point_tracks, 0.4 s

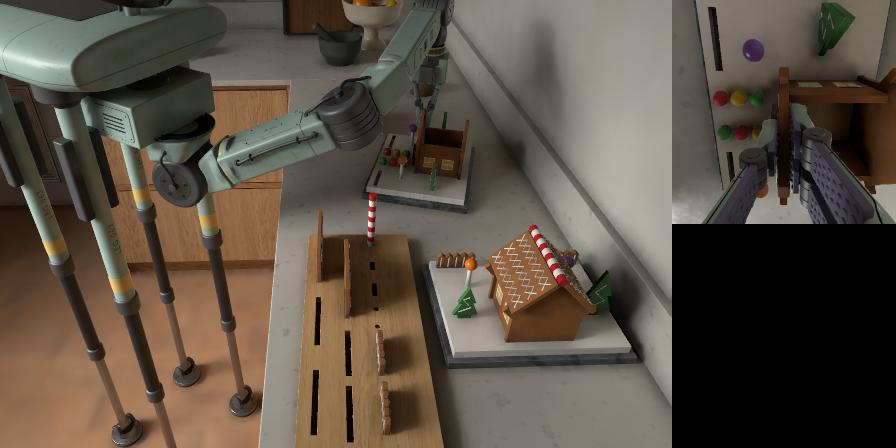R 208 -253 1272, 1 81 58, 97 15 -21, 8. Base. Camera 682, 0 -81 -59
0: (427.8, 66.1, 1.202)
1: (417.2, 115.3, 1.275)
2: (428.9, 116.5, 1.269)
base: (0.000, 0.000, 0.000)

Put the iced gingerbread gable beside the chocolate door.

0: (427.6, 69.5, 1.206)
1: (417.1, 118.4, 1.279)
2: (428.5, 119.6, 1.273)
